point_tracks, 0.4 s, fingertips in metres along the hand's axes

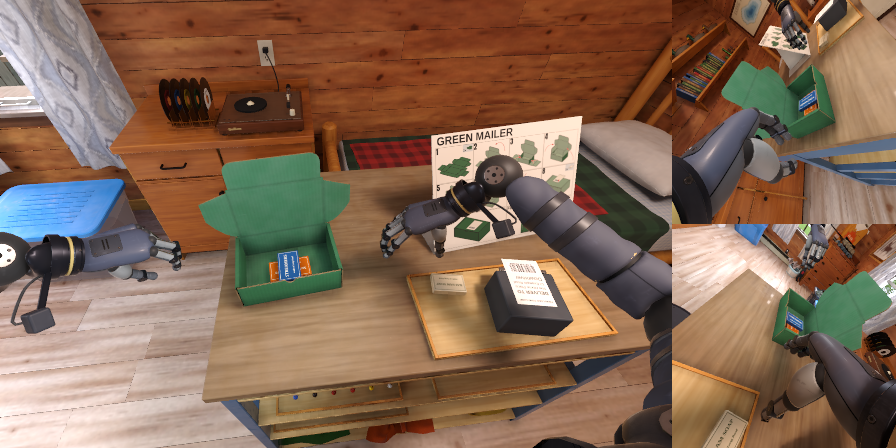R 165 60 648, -6 69 72, -100 -3 -5, 96, tips 15 -11 123, 21 104 124, 4 105 125, -13 105 122, -28 104 103. L -333 86 582, 10 42 90, -84 52 -15, 30, tips 15 -24 124, 24 -69 125, 7 -69 125, -10 -40 66, -22 -39 59. Base. Head -12 46. Camera 631, 0 -69 -72
0: (427.7, 210.7, 0.562)
1: (438.7, 252.0, 0.651)
2: (385.2, 250.4, 0.645)
3 thumb: (0.015, -0.011, 0.123)
4 index: (0.021, 0.104, 0.124)
5 middle: (0.004, 0.105, 0.125)
6 ring: (-0.013, 0.105, 0.122)
7 little: (-0.028, 0.104, 0.103)
10: (114.8, 245.4, 0.474)
11: (149.5, 274.7, 0.578)
12: (173.6, 260.8, 0.586)
13 thumb: (0.015, -0.024, 0.124)
14 index: (0.024, -0.069, 0.125)
15 middle: (0.007, -0.069, 0.125)
16 ring: (-0.010, -0.040, 0.066)
17 little: (-0.022, -0.039, 0.059)
base: (0.000, 0.000, 0.000)
head: (-0.218, 0.803)

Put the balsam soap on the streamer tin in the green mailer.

0: (472.4, 219.5, 0.565)
1: (477.6, 261.0, 0.651)
2: (423.9, 256.5, 0.651)
6 ring: (-0.012, 0.105, 0.122)
10: (114.8, 245.5, 0.474)
11: (149.6, 274.7, 0.578)
12: (173.5, 260.8, 0.586)
17 little: (-0.021, -0.039, 0.059)
